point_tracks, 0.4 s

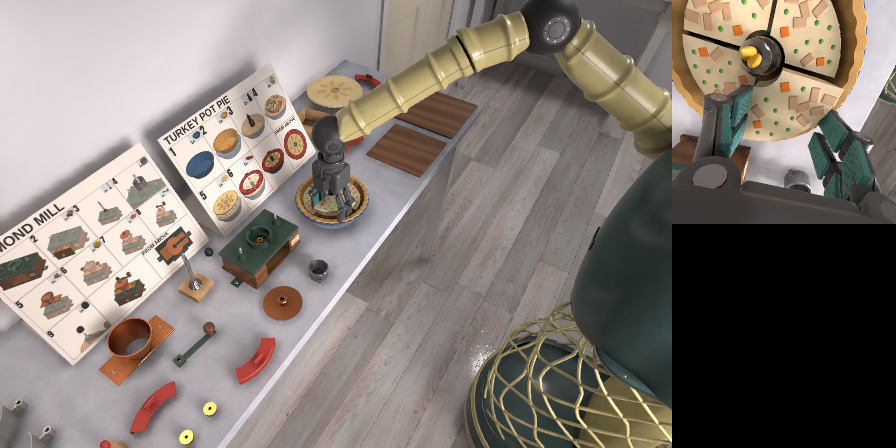R -12 -47 1217, 0 66 75, 80 45 -39, 71. Base. Camera 1822, 0 -66 -75
0: (330.2, 171.0, 1.127)
1: (316.8, 197.7, 1.235)
2: (344.7, 212.8, 1.199)
base: (0.000, 0.000, 0.000)

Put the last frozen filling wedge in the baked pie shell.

0: (330.4, 174.6, 1.137)
1: (318.0, 200.8, 1.244)
2: (343.9, 215.2, 1.211)
